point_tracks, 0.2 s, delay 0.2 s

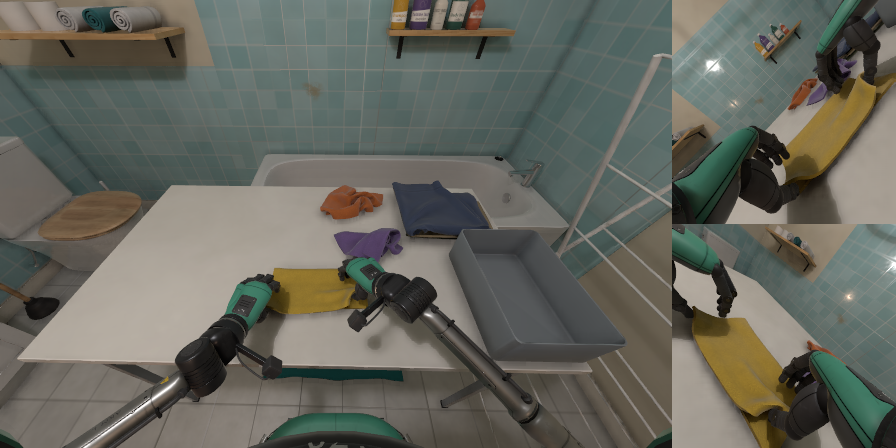R 36 161 600, -18 54 82, -49 -77 40, 40, tips 15 20 124, 21 75 126, 3 75 126, -13 73 122, -29 76 110. L -162 187 571, 1 31 95, -26 92 -30, 35, tips 15 -23 125, 21 -74 126, 4 -73 126, -13 -74 123, -29 -77 110. Base. Head 0 41. Camera 573, 0 -71 -70
0: (361.7, 267.3, 0.502)
1: (355.0, 295.5, 0.588)
2: (343.2, 275.2, 0.612)
3: (0.015, 0.020, 0.124)
4: (0.021, 0.075, 0.126)
5: (0.003, 0.075, 0.126)
6: (-0.013, 0.073, 0.122)
7: (-0.029, 0.076, 0.110)
10: (252.3, 298.9, 0.457)
11: (265.4, 310.6, 0.563)
12: (273.1, 287.8, 0.580)
13: (0.015, -0.023, 0.125)
14: (0.021, -0.074, 0.126)
15: (0.004, -0.073, 0.126)
16: (-0.013, -0.074, 0.123)
17: (-0.029, -0.077, 0.110)
base: (0.000, 0.000, 0.000)
head: (-0.001, 0.721)

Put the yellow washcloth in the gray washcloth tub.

0: (363.0, 269.0, 0.497)
1: (356.8, 298.6, 0.582)
2: (343.3, 275.4, 0.609)
3: (0.015, 0.015, 0.124)
4: (0.021, 0.078, 0.125)
5: (0.004, 0.078, 0.125)
6: (-0.012, 0.078, 0.122)
7: (-0.027, 0.081, 0.109)
10: (250.9, 300.9, 0.453)
11: (263.5, 314.9, 0.557)
12: (273.0, 286.9, 0.577)
13: (0.015, -0.015, 0.124)
14: (0.021, -0.079, 0.125)
15: (0.004, -0.078, 0.125)
16: (-0.013, -0.078, 0.122)
17: (-0.028, -0.080, 0.109)
